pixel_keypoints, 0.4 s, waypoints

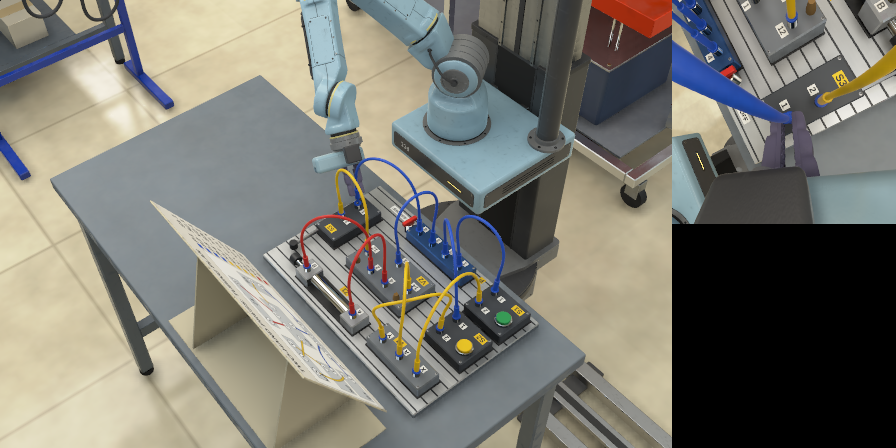R 46 -75 1831, 25 96 15, -95 27 -18, 8. Base. Camera 1398, -5 -67 -74

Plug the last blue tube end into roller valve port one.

R507365501525445501516448502
